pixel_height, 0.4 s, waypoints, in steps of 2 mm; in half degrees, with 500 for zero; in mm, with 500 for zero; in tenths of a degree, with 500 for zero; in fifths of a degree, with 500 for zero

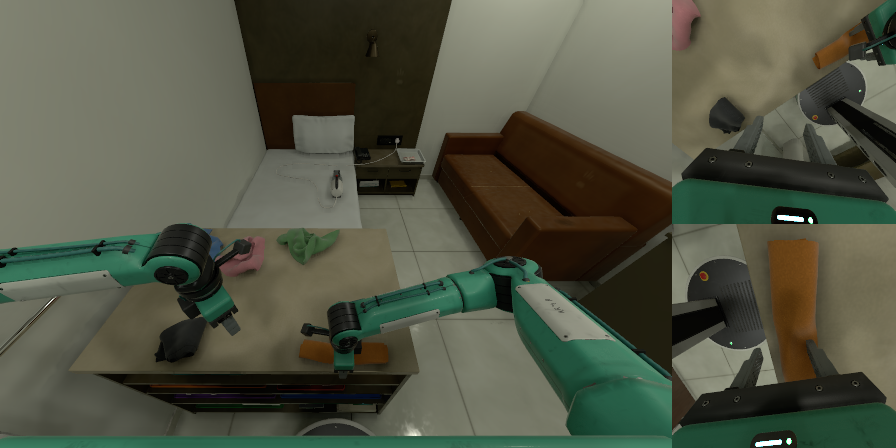R 19 702 209, 0 100 -5, 0 5 100, 64. L -234 469 220, 0 100 0, 70 0 -71, 60. Base. Head 0 42. Camera 1521, 0 67 74, 100 0 0

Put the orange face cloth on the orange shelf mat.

R342369408499500500499 L225316526 B500500500
